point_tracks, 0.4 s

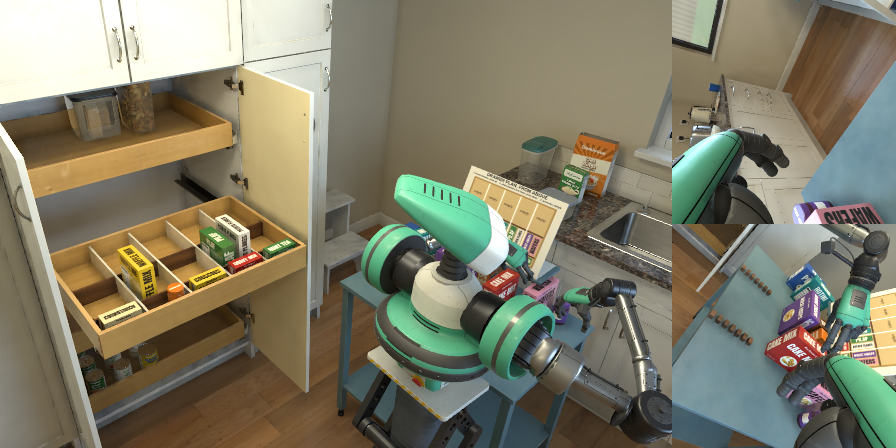R 682 279 1579, 15 80 59, -51 -45 74, 61, tips 15 9 124, 23 85 126, 6 85 126, -10 40 66, -21 39 59. L 615 170 1881, 34 60 73, -65 -41 64, 74, tips 15 -3 124, 23 -92 125, 6 -91 125, -10 -40 66, -22 -39 60. Base. Camera 2153, 4 -86 -50
0: (576.1, 289.8, 1.508)
1: (583.6, 328.2, 1.549)
2: (560.3, 311.9, 1.609)
3: (0.015, 0.009, 0.124)
4: (0.023, 0.085, 0.126)
5: (0.006, 0.085, 0.126)
6: (-0.010, 0.040, 0.066)
7: (-0.021, 0.039, 0.059)
10: (510.2, 253.1, 1.794)
11: (502.5, 266.3, 1.911)
12: (526.0, 279.0, 1.851)
13: (0.015, -0.003, 0.124)
14: (0.023, -0.092, 0.125)
15: (0.006, -0.091, 0.125)
16: (-0.010, -0.040, 0.066)
17: (-0.022, -0.039, 0.060)
base: (0.000, 0.000, 0.000)

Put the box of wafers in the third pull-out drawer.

0: (576.1, 289.7, 1.508)
1: (583.5, 328.1, 1.549)
2: (560.2, 311.9, 1.609)
5: (0.006, 0.084, 0.126)
10: (524.8, 255.3, 1.856)
11: (516.2, 267.7, 1.974)
12: (539.7, 279.9, 1.915)
13: (0.015, -0.002, 0.124)
15: (0.006, -0.092, 0.125)
16: (-0.010, -0.041, 0.066)
17: (-0.021, -0.039, 0.059)
